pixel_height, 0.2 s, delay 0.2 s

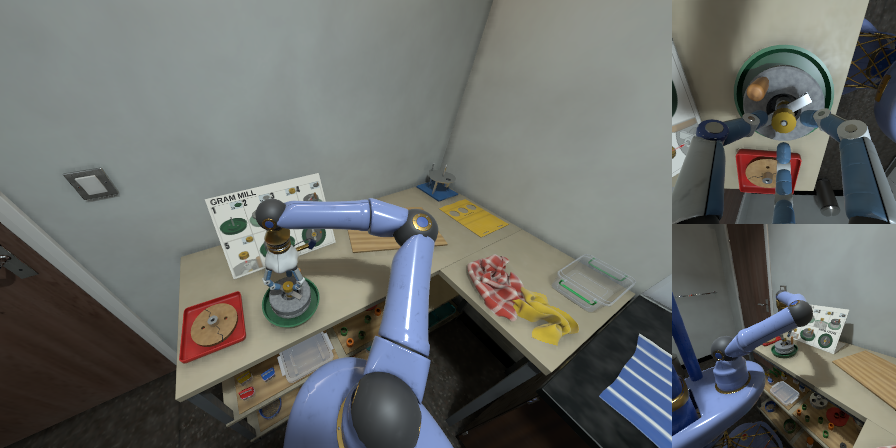R -146 562 409, 0 100 0, -1 0 -100, 43, tips 0 -30 147, 26 15 147, -26 14 147. Base. Camera 682, 0 64 77, 100 0 0

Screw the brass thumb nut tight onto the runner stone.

R287282115500416500501t500501500i501501500m500500500 B500500500
